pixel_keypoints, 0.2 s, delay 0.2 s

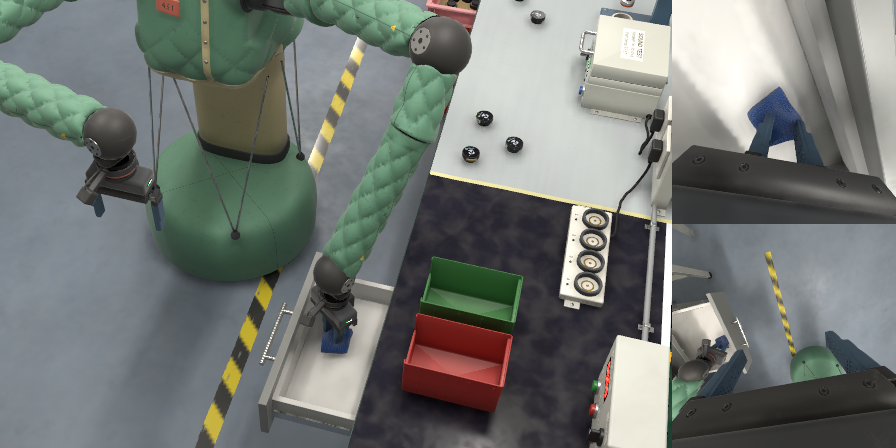R -384 -15 1667, -2 66 75, -96 -21 17, 110. L -6 240 1993, -2 66 75, -58 -61 53, 28. Camera 2172, 1 -66 -75

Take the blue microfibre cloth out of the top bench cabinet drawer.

R284419500326498500262476500 L497612502490649502502671502
